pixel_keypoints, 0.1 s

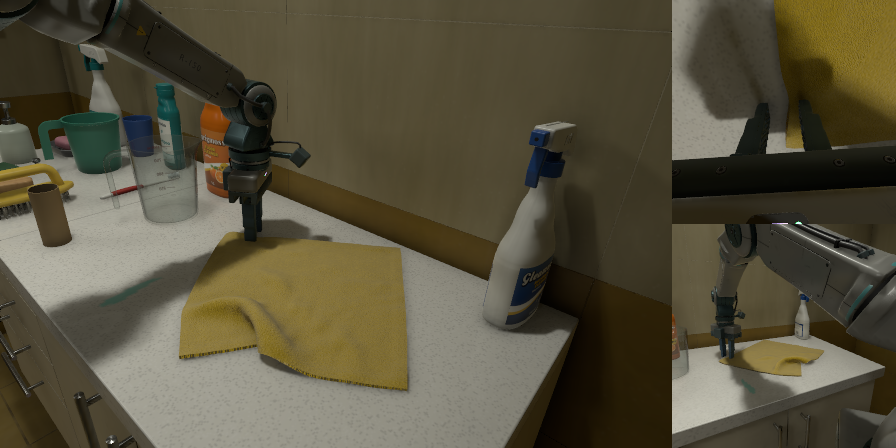R -149 10 772, -5 90 43, -9 43 -90, 28. Camera 372, 4 -90 -44

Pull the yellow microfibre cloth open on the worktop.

R413401489420488493412507486
